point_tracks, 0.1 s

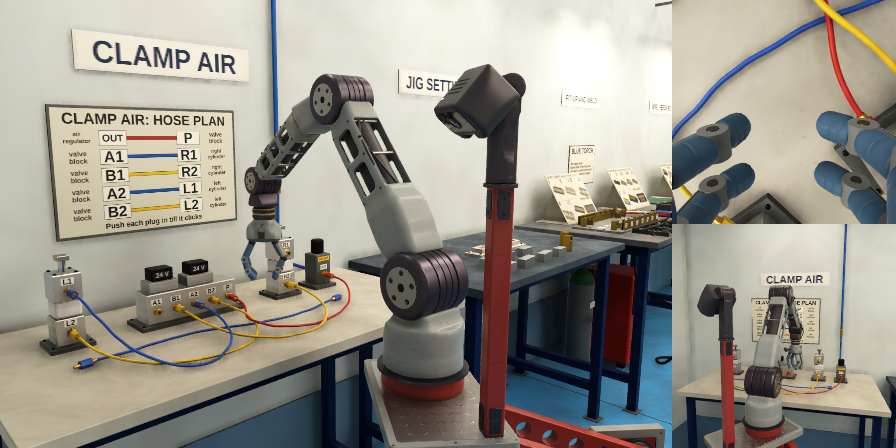R -194 133 1492, 0 99 15, -100 1 -7, 41, tips 19 -28 147, 18 28 146, -18 28 147, -18 -28 146. Base. Camera 474, -1 -99 -15
0: (262.8, 228.4, 1.474)
1: (274.7, 271.8, 1.494)
2: (252.3, 272.2, 1.490)
3: (0.019, -0.028, 0.147)
4: (0.018, 0.028, 0.146)
5: (-0.018, 0.028, 0.147)
6: (-0.018, -0.028, 0.146)
base: (0.000, 0.000, 0.000)

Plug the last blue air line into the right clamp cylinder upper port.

0: (287.5, 226.3, 1.509)
1: (298.8, 269.2, 1.523)
2: (277.9, 268.2, 1.535)
4: (0.018, 0.029, 0.146)
5: (-0.018, 0.029, 0.147)
6: (-0.018, -0.029, 0.146)
